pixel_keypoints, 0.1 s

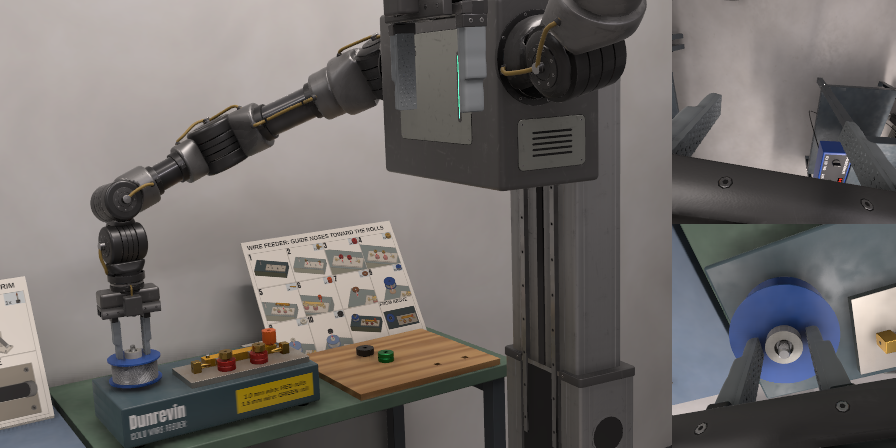R -387 240 1721, 5 98 17, 90 -12 42, 41. L 95 -119 851, 5 98 17, 41 13 -90, 110. Base. Camera 1417, -5 -98 -17

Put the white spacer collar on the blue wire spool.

R292594500282689500313681500 L594128500 B500500500
